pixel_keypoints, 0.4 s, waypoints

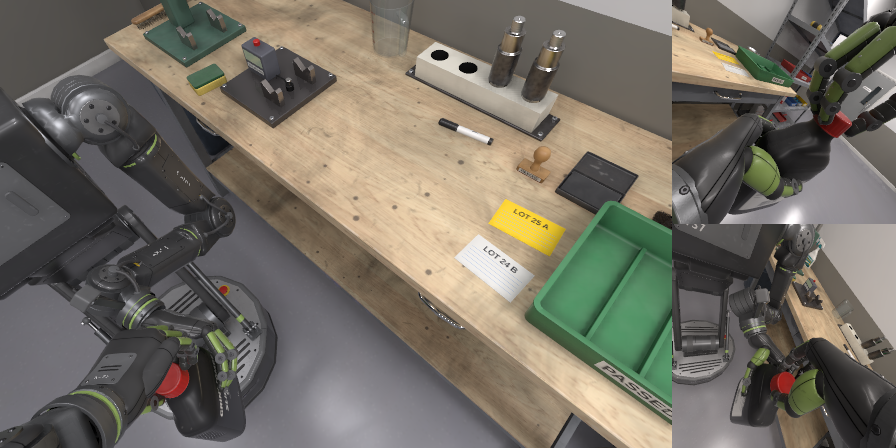R -218 192 466, 8 53 84, -5 -84 53, 29, tips 15 25 124, 21 66 125, 4 71 126, -13 63 121, -27 65 109. L -195 243 554, 36 91 -22, -93 34 -11, 51, tips 14 -7 125, 20 -73 126, 4 -73 126, -13 -74 122, -28 -73 110. Camera 834, -9 -53 -85

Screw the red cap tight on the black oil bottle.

R265691504315744517333706491t502531489i499483495m500489497r500496499l500500500 L344626497348755498385732495t503465494i501519496m501510497r500504499l500503500
